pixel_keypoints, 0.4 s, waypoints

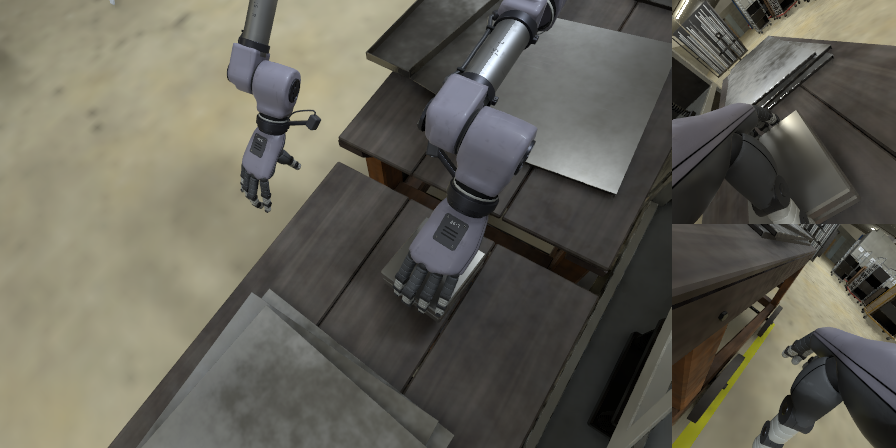R -122 -84 911, 18 44 88, -59 77 -26, 96, tips 15 -12 123, 26 105 124, 5 106 125, -16 106 122, -40 102 103. L 149 61 650, 18 45 88, 65 -72 24, 96, tips 15 17 120, 27 -114 119, 5 -114 120, -17 -113 118, -41 -107 99. Base. Camera 1390, -18 -44 -88

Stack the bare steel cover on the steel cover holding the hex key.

R425393500 L596504494615514495571596497t500474505i500515505m500507501r499510503l500499500 B500500500
